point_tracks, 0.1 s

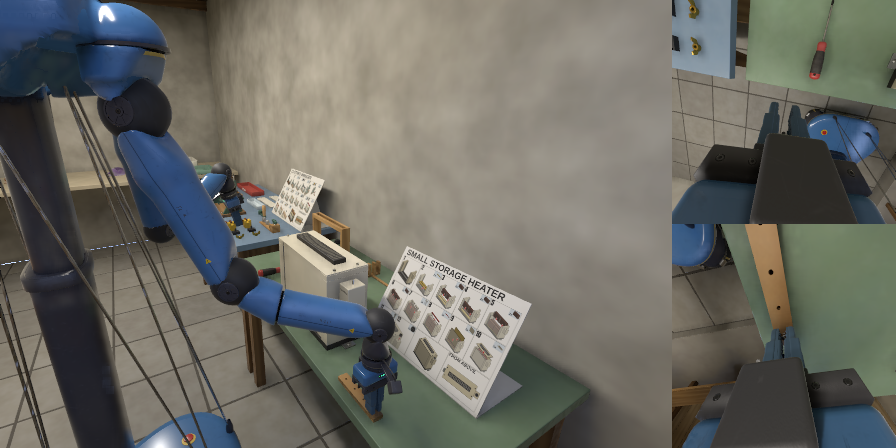R 89 431 841, -1 94 33, 86 -16 49, 8. L -405 -10 1456, 12 82 56, 50 44 -75, 17. Base. Camera 708, 0 -95 -32
0: (374.6, 363.0, 0.801)
1: (367.6, 406.5, 0.834)
2: (377.1, 401.6, 0.848)
10: (228.4, 195.3, 1.389)
11: (238.2, 222.4, 1.442)
12: (235.6, 218.6, 1.470)
base: (0.000, 0.000, 0.000)

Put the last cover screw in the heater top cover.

0: (374.8, 359.1, 0.798)
1: (369.2, 402.2, 0.833)
2: (376.0, 398.7, 0.842)
10: (228.4, 195.4, 1.389)
11: (238.2, 222.4, 1.442)
12: (235.6, 218.6, 1.470)
